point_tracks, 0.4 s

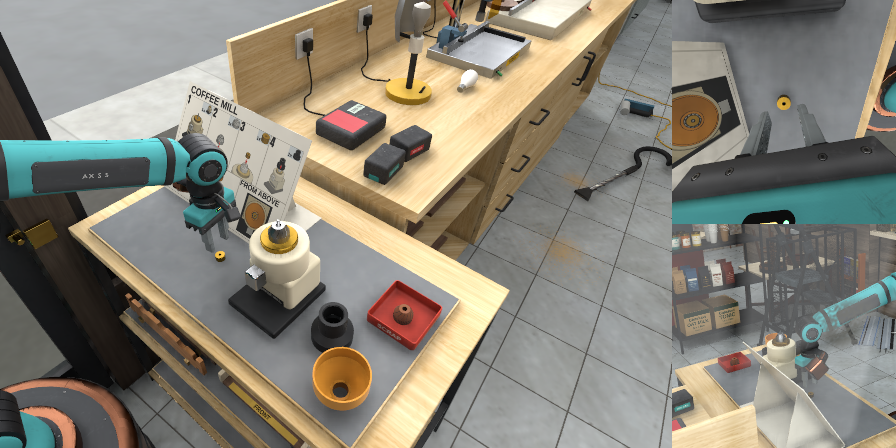R -274 37 1005, -4 73 68, -49 58 -65, 38. Camera 807, 4 -73 -69
0: (207.8, 199.4, 0.922)
1: (224.4, 231.7, 1.023)
2: (207.5, 246.9, 0.986)

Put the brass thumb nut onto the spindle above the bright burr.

0: (209.2, 207.0, 0.938)
1: (225.1, 238.0, 1.039)
2: (208.9, 253.4, 1.001)
